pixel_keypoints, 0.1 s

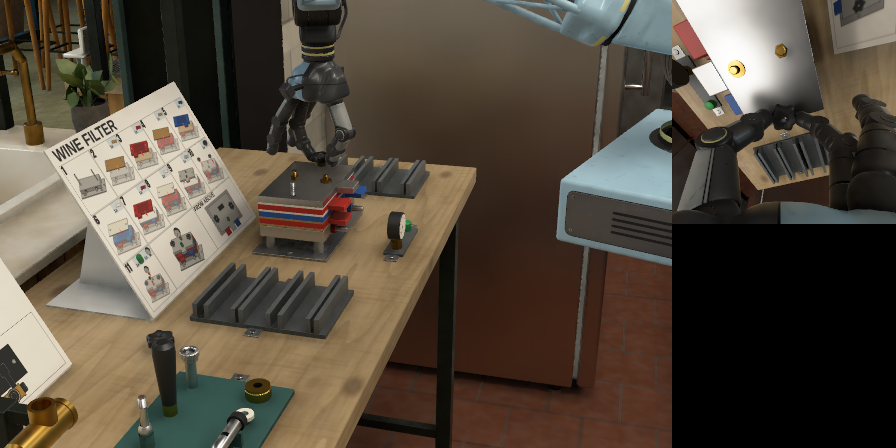R -29 -136 1726, 2 92 39, -77 -24 60, 28, tips 0 -27 175, 30 97 175, 0 25 177, -30 100 175. Camera 684, -2 -92 -39

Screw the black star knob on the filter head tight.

R482297500488393500480386499t500531487i500497501m500458478r500500500
